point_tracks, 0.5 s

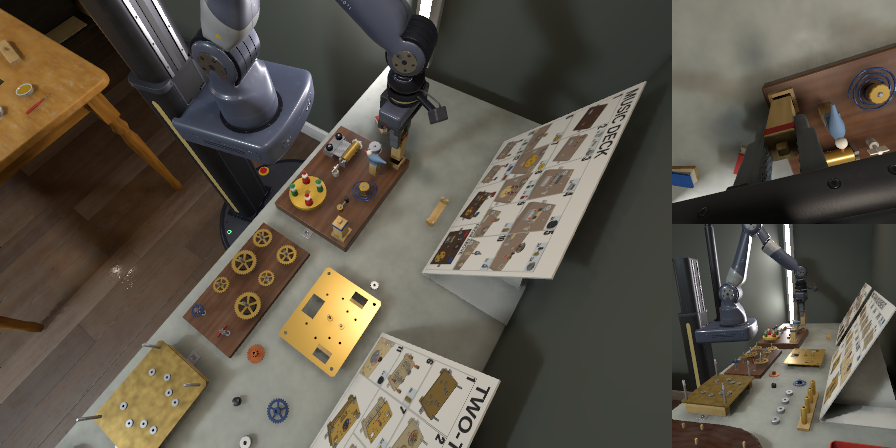R 140 -191 737, 8 42 90, -59 75 -30, 23. Base. Camera 720, -8 -42 -90
0: (403.8, 95.0, 0.629)
1: (403.4, 130.1, 0.743)
2: (393.0, 143.3, 0.731)
base: (0.000, 0.000, 0.000)

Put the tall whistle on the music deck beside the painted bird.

0: (403.3, 98.1, 0.637)
1: (401.7, 133.7, 0.751)
2: (393.5, 144.4, 0.740)
